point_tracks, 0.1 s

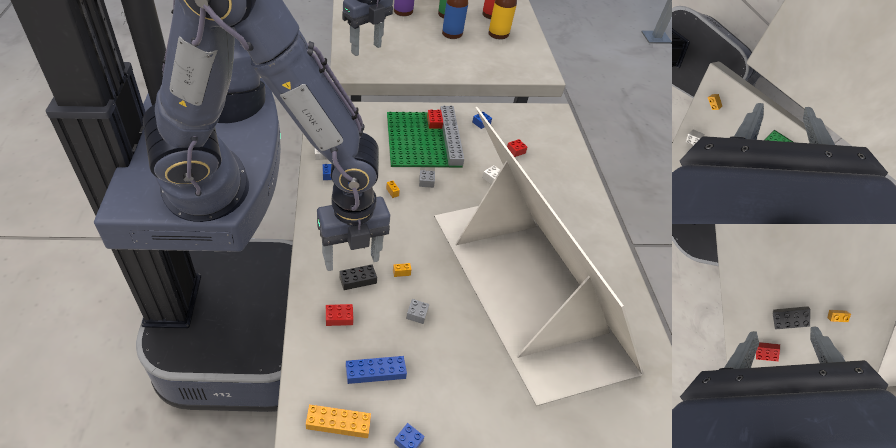R 28 59 985, 0 67 74, 97 -18 16, 72. L 74 -431 1361, 0 67 74, 84 -41 36, 55. Base. Camera 851, 0 -67 -75
0: (352.6, 209.9, 0.895)
1: (325.4, 262.0, 0.978)
2: (376.5, 252.1, 0.992)
10: (367.3, -3.5, 1.272)
11: (378.1, 40.0, 1.375)
12: (352.6, 49.3, 1.347)
base: (0.000, 0.000, 0.000)

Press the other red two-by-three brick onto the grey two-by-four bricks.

0: (345.4, 230.9, 0.869)
1: (317.4, 279.7, 0.955)
2: (371.3, 274.9, 0.962)
10: (367.3, -3.4, 1.271)
11: (378.1, 40.1, 1.374)
12: (352.6, 49.3, 1.347)
